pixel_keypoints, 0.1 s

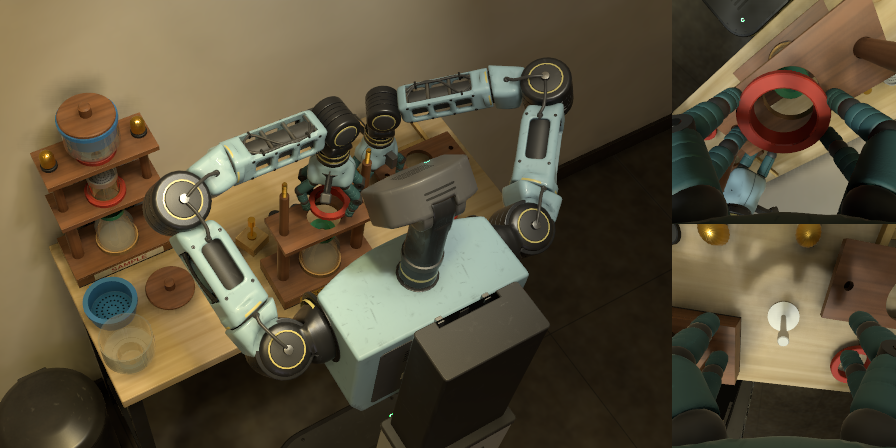R 77 -95 1953, -6 56 83, 77 -50 39, 102, tips 18 -59 131, 19 59 131, -19 59 131, -19 -59 131. L -13 -44 1738, -5 56 82, -99 -14 4, 63, tips 19 39 131, 19 -40 131, -19 -40 131, -19 39 131. Camera 1671, 6 -55 -83

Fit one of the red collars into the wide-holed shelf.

R541377500512453499558409501i500500500m500500500r500500500 L490412512471465511505475511t499488499i501522497m501520497r501479497
